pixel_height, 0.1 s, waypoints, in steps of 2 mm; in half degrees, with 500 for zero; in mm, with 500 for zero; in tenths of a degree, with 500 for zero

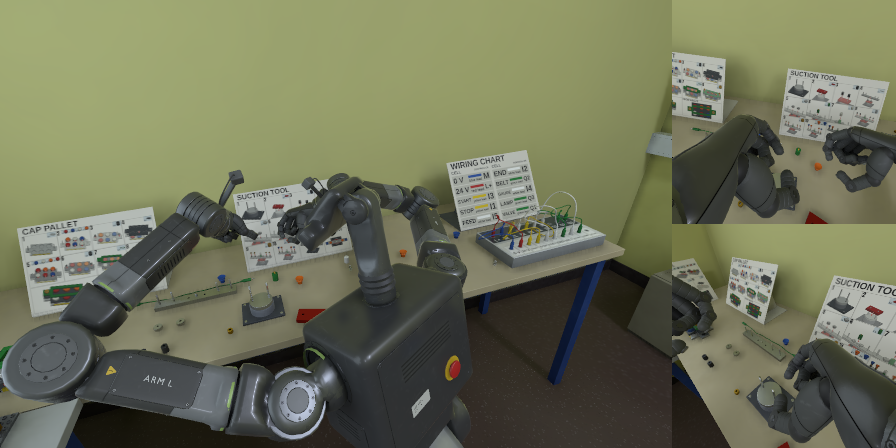R -175 467 811, -47 77 -43, -67 1 74, 11, tips 18 28 106, 17 66 108, 7 43 74, -10 40 66, -21 39 60. L -246 398 743, 48 76 44, 68 0 -74, 11, tips 18 -29 107, 17 -66 108, 6 -43 74, -10 -40 66, -22 -39 60. Base. Camera 1496, -3 46 89, 100 6 0

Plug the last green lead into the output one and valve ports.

R284241514500500500501t500501500i500500500m500500500l500500500 L249233549499502500499t500501500i500500500m500500499r500500499l500500500 B520536517
